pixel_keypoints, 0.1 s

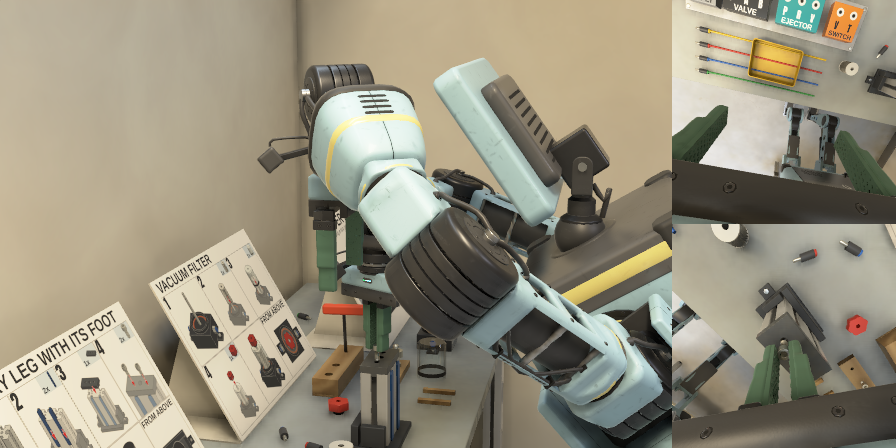R 66 188 1522, 1 98 21, -75 -13 65, 12. L 7 53 1155, 2 98 21, 27 -21 94, 110. Base. Camera 679, -2 -98 -21

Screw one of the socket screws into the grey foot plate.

R540571501545681503535677498 L503417500 B500500500
